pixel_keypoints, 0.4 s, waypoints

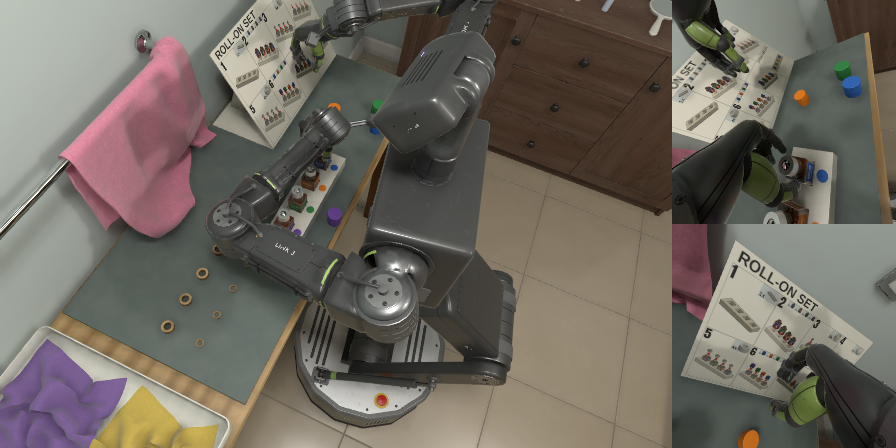R -71 -411 1209, -6 50 87, -77 -57 28, 33, tips 15 23 124, 23 71 125, 6 71 125, -10 41 66, -21 39 60. L -35 -192 1199, -6 51 86, 27 84 -48, 28, tips 15 -17 124, 15 -75 125, 6 -43 73, -10 -40 64, -21 -39 57. Base. Camera 1836, 6 -49 -87

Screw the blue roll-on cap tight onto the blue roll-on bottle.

R472198500480267499463250501t500500500i500500500m500500501r500500500l500499500 L487333496488396495483372498t500500500i500500500m500500502r500500502l500500502 B500500500
